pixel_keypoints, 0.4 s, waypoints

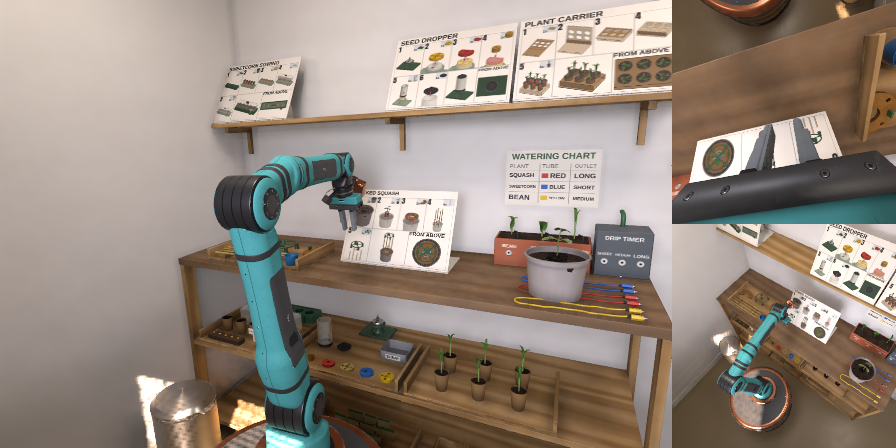R 48 10 1474, 16 91 37, -86 -6 51, 27. Base. Camera 501, -5 -98 -22

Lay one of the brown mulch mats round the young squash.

R475457580485504569472502571 B500500500
